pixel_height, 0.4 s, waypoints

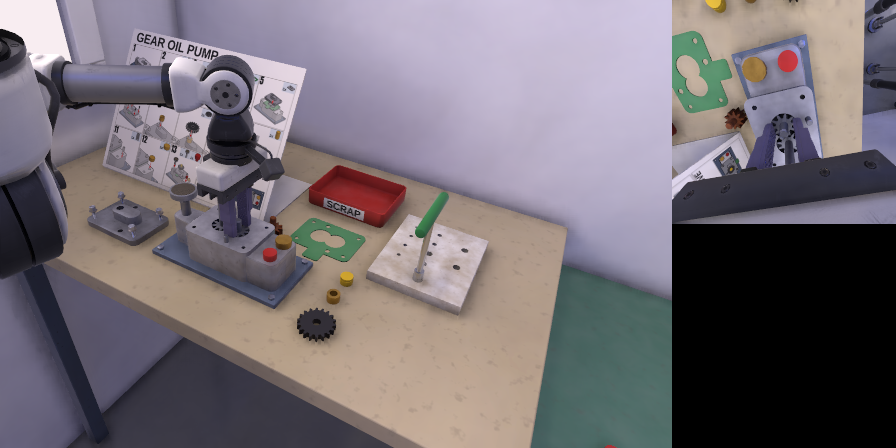R -127 434 595, 0 100 0, -47 0 -88, 26. Base. Camera 517, 4 58 81, 100 -7 0

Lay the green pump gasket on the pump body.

R236212105500499500505
